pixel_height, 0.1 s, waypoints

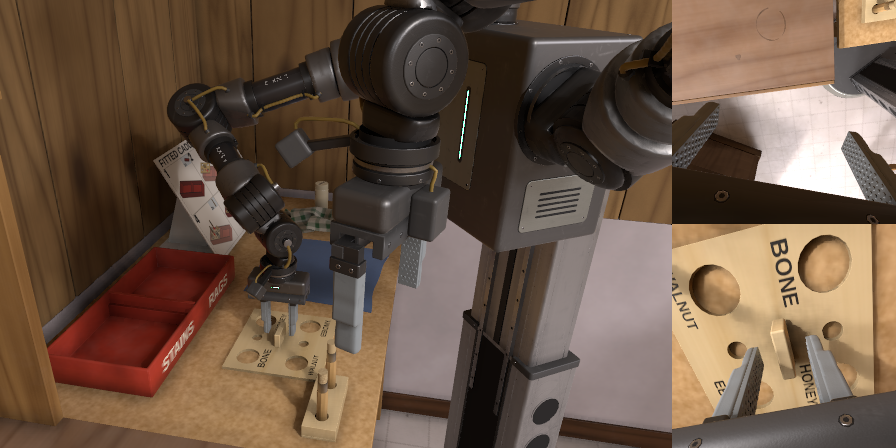R -93 643 892, 0 100 1, -99 0 17, 40. L 49 265 409, 0 100 0, 52 0 86, 110. Base. Camera 683, 1 42 91, 100 -3 0

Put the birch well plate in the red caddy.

R279334019500500500499 L381301417500501500500
